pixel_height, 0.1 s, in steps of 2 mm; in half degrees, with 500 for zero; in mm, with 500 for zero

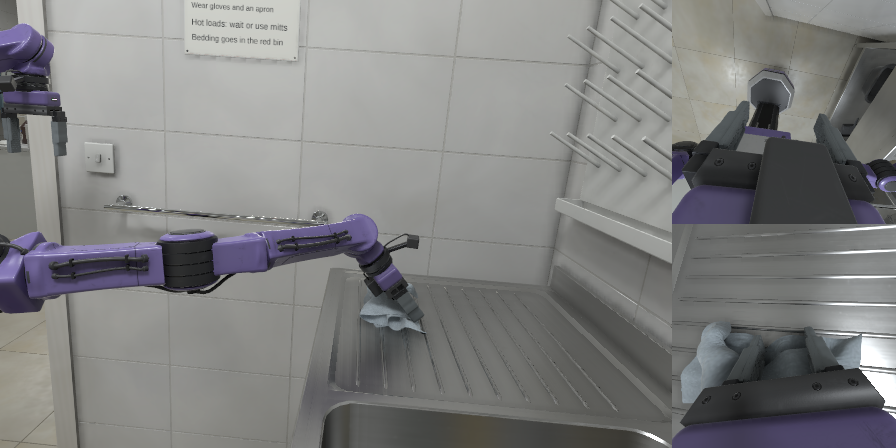R 190 387 885, 63 77 12, 18 1 -98, 56. L -651 107 973, 0 100 0, 100 0 -6, 94. Camera 1302, 2 23 97, 100 -7 0

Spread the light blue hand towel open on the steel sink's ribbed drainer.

R397308455498504511500 L037148597500500500500
